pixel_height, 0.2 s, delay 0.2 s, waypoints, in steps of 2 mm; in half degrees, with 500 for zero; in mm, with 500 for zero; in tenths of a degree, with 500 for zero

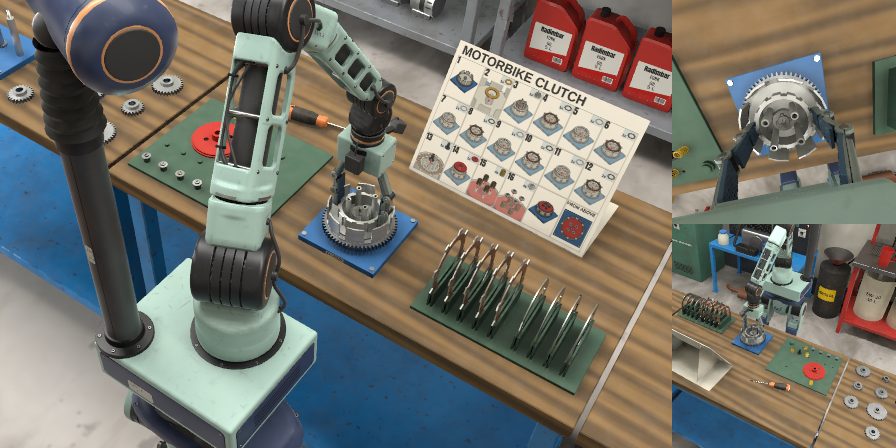R 103 1156 1158, 0 100 0, 84 0 -55, 90. Base. Camera 2113, 3 72 69, 100 -5 0

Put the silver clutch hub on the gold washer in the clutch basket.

R360205478500501500514 B500500500
